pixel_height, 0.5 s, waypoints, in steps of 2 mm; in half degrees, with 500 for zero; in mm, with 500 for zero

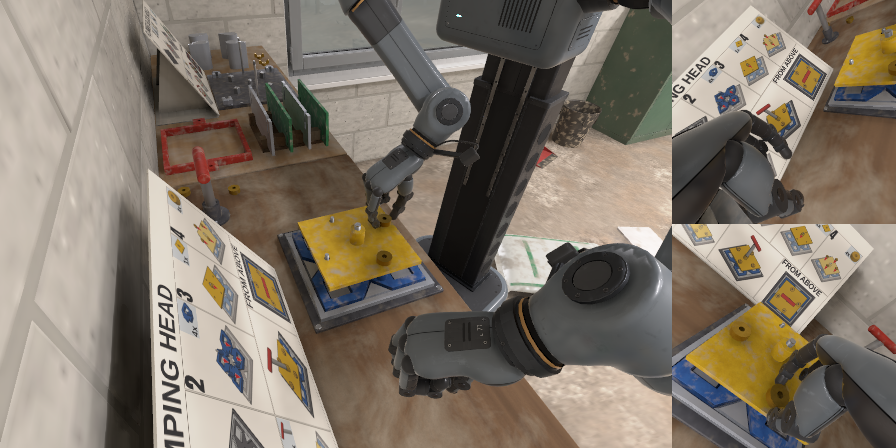R 105 464 549, 0 100 1, -92 0 -39, 14, tips 17 26 123, 25 68 125, 6 45 64, -14 43 56. L 114 410 202, 0 100 0, 97 0 -24, 24, tips 17 -19 124, 26 -74 125, 6 -44 75, -13 -41 66. Camera 1324, 2 66 75, 100 -2 0

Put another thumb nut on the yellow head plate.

R382216430499383499501t500498499i500500500m500499503r500499503 L427375458500500500501t500500500i500501500m500500500r500500499
